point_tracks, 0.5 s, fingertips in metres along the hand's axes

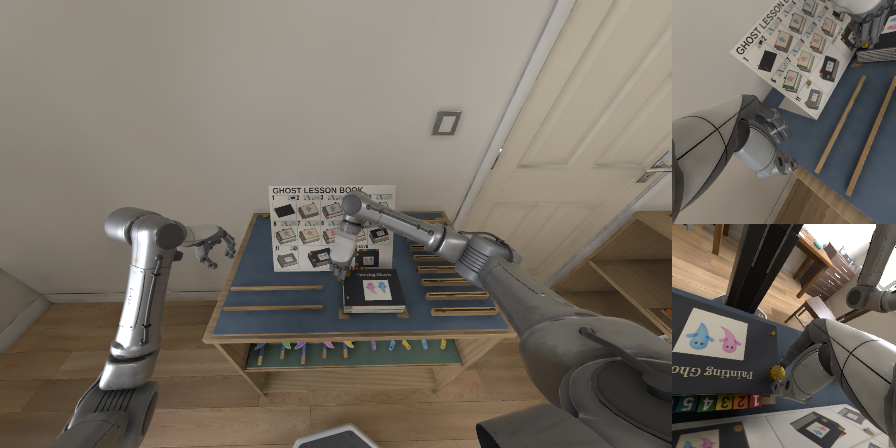R 27 159 720, -2 71 71, -43 63 -65, 11, tips 15 27 135, 17 62 137, 7 48 70, -11 45 63. L -334 102 653, 0 74 67, -51 57 -64, 33, tips 15 -26 134, 26 -75 135, 7 -75 136, -11 -43 71. Base. Head -12 41. Camera 1464, 0 -75 -67
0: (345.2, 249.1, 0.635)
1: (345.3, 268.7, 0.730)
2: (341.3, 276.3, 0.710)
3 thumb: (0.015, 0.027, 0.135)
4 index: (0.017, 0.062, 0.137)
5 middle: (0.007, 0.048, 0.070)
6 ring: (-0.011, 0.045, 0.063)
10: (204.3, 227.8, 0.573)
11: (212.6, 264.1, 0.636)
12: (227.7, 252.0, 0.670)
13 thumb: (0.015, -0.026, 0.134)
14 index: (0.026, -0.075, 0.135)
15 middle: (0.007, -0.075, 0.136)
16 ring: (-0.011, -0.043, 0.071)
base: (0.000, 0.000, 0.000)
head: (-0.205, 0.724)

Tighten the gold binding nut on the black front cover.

0: (344.7, 248.9, 0.636)
1: (345.0, 269.8, 0.727)
2: (341.1, 273.9, 0.716)
3 thumb: (0.016, 0.036, 0.133)
4 index: (0.019, 0.051, 0.134)
10: (204.4, 227.8, 0.573)
11: (212.6, 264.1, 0.636)
12: (227.7, 251.9, 0.670)
13 thumb: (0.015, -0.026, 0.135)
16 ring: (-0.011, -0.044, 0.071)
